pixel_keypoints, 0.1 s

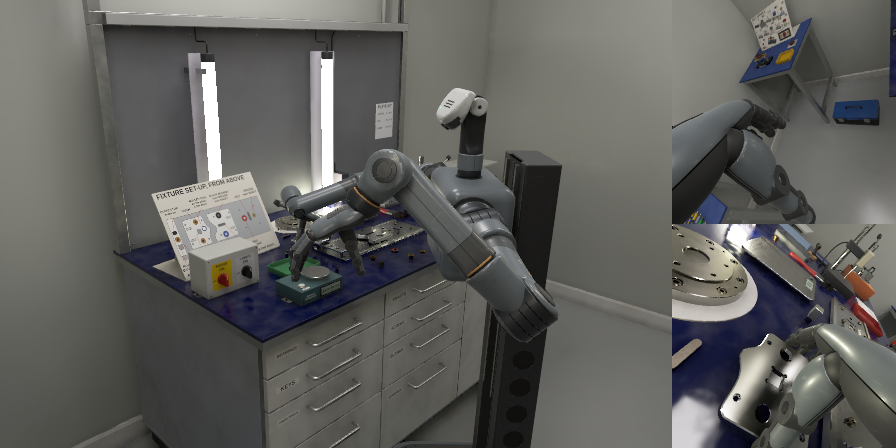R -98 60 2096, -1 94 34, 70 -24 67, 96, tips 17 -21 117, 30 114 119, 6 114 120, -19 114 117. L -13 84 1028, 0 95 32, 100 1 -1, 96, tips 17 13 122, 29 -106 123, 6 -107 125, -18 -107 121. Base. Camera 733, 0 -95 -32

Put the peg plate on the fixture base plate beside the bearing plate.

R473476500462527499485515500t500525506i499483506m500493501r500495502 L492474500 B500500500
